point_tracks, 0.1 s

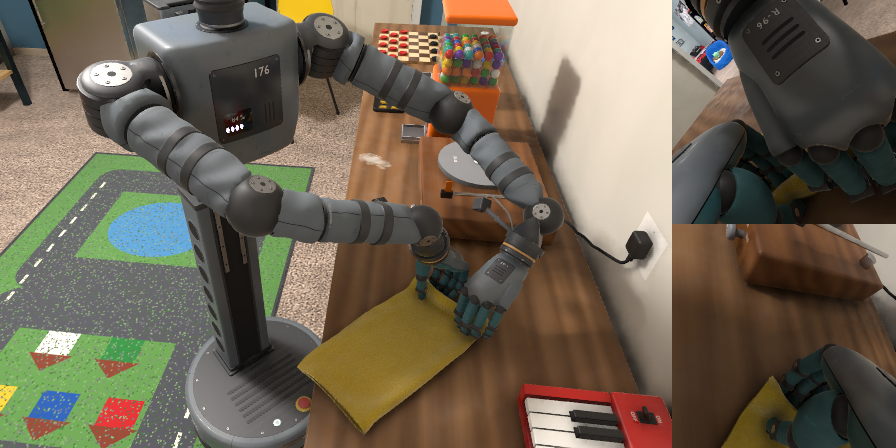R 173 124 905, -12 82 55, 73 -30 61, 16, tips 14 32 125, 21 66 125, 4 60 126, -13 62 121, -28 63 110. L 236 171 849, -12 82 56, 73 -31 61, 19, tips 15 -26 125, 21 -60 126, 4 -61 125, -12 -60 122, -28 -62 109. Camera 697, 1 -76 -65
0: (442.0, 237.4, 0.839)
1: (420.6, 292.2, 0.895)
2: (432.2, 285.0, 0.916)
3: (0.014, 0.032, 0.125)
4: (0.021, 0.066, 0.125)
5: (0.004, 0.060, 0.126)
6: (-0.013, 0.062, 0.121)
7: (-0.028, 0.063, 0.110)
10: (487.7, 267.7, 0.782)
11: (473.8, 314.8, 0.861)
12: (461.4, 324.5, 0.837)
13: (0.015, -0.026, 0.125)
14: (0.021, -0.060, 0.126)
15: (0.004, -0.061, 0.125)
16: (-0.012, -0.060, 0.122)
17: (-0.028, -0.062, 0.109)

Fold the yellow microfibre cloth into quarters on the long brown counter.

0: (441.7, 239.0, 0.840)
1: (421.6, 292.6, 0.897)
2: (428.1, 288.8, 0.910)
3: (0.015, 0.040, 0.124)
4: (0.021, 0.061, 0.125)
5: (0.004, 0.054, 0.126)
6: (-0.013, 0.057, 0.121)
7: (-0.027, 0.057, 0.110)
10: (487.3, 268.6, 0.784)
11: (470.7, 317.7, 0.858)
12: (461.8, 324.4, 0.840)
13: (0.015, -0.032, 0.125)
14: (0.021, -0.053, 0.126)
15: (0.004, -0.056, 0.125)
16: (-0.012, -0.054, 0.122)
17: (-0.028, -0.057, 0.109)
